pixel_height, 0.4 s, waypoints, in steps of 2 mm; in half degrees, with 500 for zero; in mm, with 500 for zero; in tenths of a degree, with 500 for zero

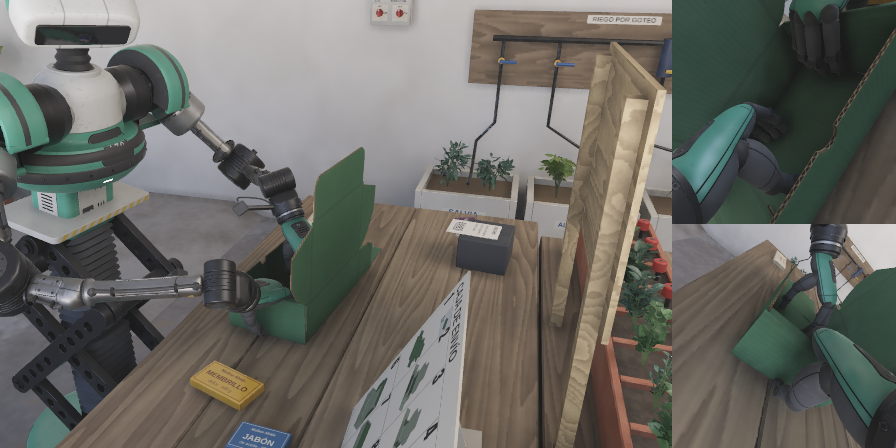R -131 611 907, 10 98 19, 38 -22 90, 13, tips 16 34 121, 21 62 125, 4 62 125, -12 65 121, -28 68 109. L -69 608 1054, 1 100 0, -62 0 78, 62, tips 15 -8 124, 21 -85 125, 4 -86 125, -13 -86 122, -28 -88 109. Base. Camera 1406, 0 41 91, 100 0 0

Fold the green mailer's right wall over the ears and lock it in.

R264331391502501502509t499489503i500496500m500496501r500497501l500500500 L302286397500498501499t501500500i500500500m501500500l500500500 B500500500
